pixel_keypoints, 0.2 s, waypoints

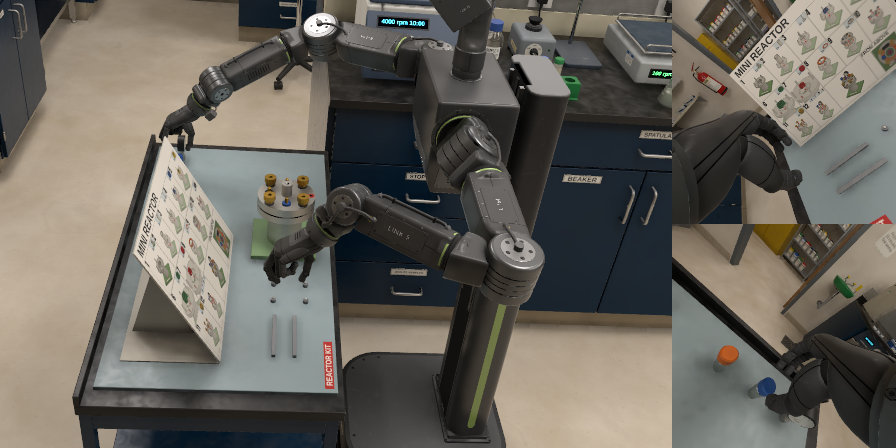R -408 -201 2071, -8 81 58, -100 -4 -9, 33, tips 13 16 104, 20 62 105, 5 62 105, -8 34 55, -18 33 50. L -86 98 1490, -8 82 57, 100 4 8, 33, tips 12 -17 104, 20 -62 106, 5 -62 105, -8 -34 55, -18 -33 50. Base. Camera 1146, 8 -82 -57

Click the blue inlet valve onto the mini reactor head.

R341332505354394505330393505t500500500i500500500r500500500l500501500 L456498500465577500440576500t500500500i500500500m500500500l500500500 B500500500
